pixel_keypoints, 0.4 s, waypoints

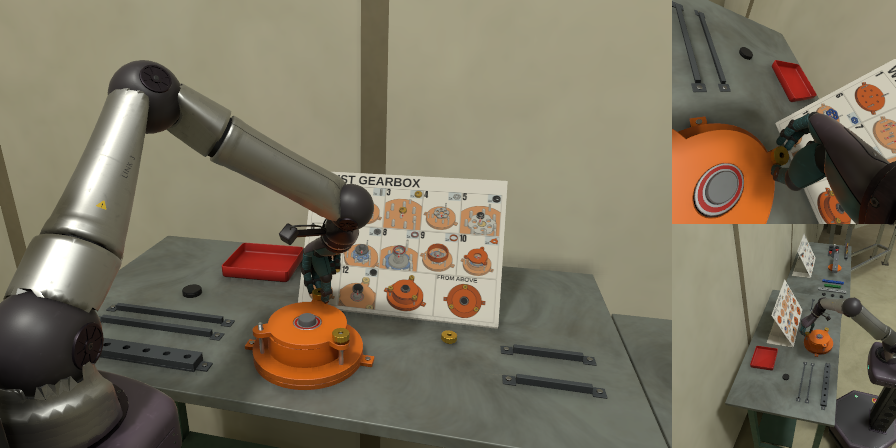R -32 131 1033, 3 93 36, -42 -32 85, 30, tips 14 24 124, 24 69 125, 6 69 125, -10 40 62, -21 40 56. Base. Camera 586, -1 -93 -36

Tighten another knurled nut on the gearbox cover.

R481515498497600517469599480t500501500i500500500m500500500r500500502l500500502 B500500500
